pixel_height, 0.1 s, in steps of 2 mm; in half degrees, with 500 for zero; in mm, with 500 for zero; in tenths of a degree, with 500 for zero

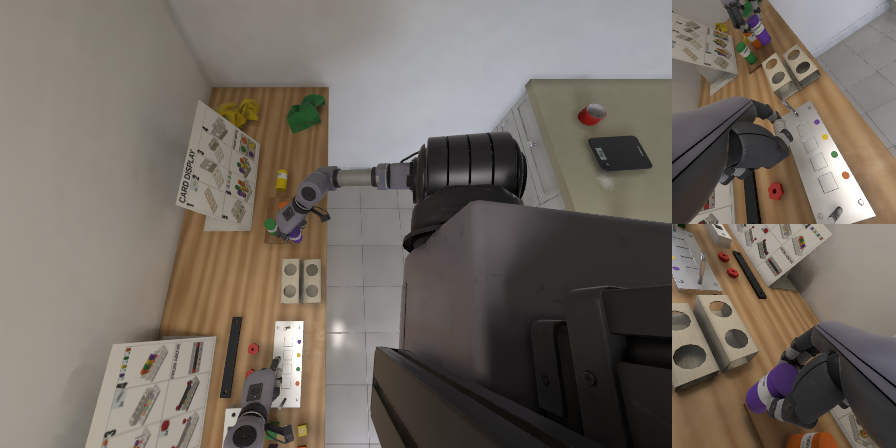R -144 841 272, 0 100 1, -84 1 -54, 35, tips 15 23 124, 23 73 125, 5 73 124, -12 41 57, -27 38 52. L -172 818 -183, 3 98 -21, 12 -21 -97, 0, tips 33 -78 95, 26 -110 121, 5 -40 64, -11 -37 59, -27 -36 54. Base. Camera 1854, 0 94 34, 100 0 0

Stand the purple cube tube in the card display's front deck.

R296242509499500500485t502520495i499488498m500490497r500501499l500500500 L274384518500500500500i500500500m500500500r500500500l500500500 B500500500
